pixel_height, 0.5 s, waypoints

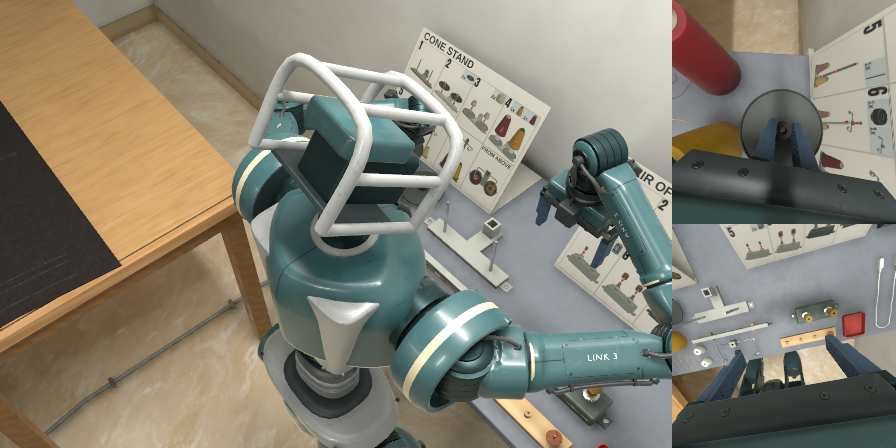R 346 913 682, 0 100 0, 61 0 -79, 110. L 91 1152 1176, -18 89 42, 90 -1 43, 20. Base. Camera 1271, -5 78 63, 100 6 0

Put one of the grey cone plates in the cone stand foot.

R568238358 L413153141500563500490 B500500500
